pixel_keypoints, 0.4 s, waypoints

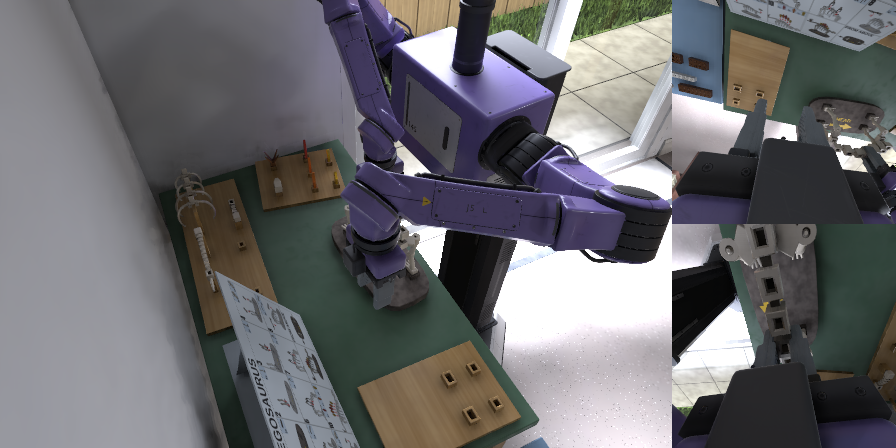R 100 -47 1164, 5 68 73, -88 38 -29, 18. L 62 105 812, 4 68 74, -46 -64 61, 40. Base. Camera 1822, -4 -67 -74

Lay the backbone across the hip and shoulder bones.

R543414507546470504538475508 B500500500
